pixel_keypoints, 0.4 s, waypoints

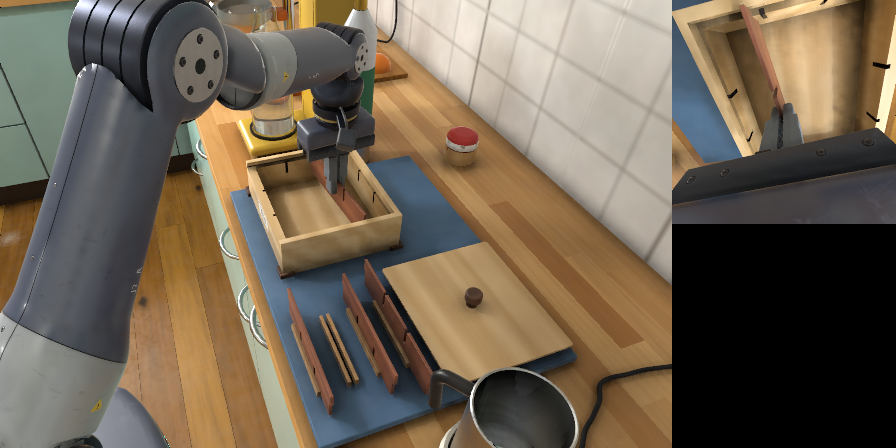R -1 -65 847, -1 75 66, -90 28 -34, 3. Camera 1499, 1 -75 -66

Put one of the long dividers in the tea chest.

R500346502505440500494443504
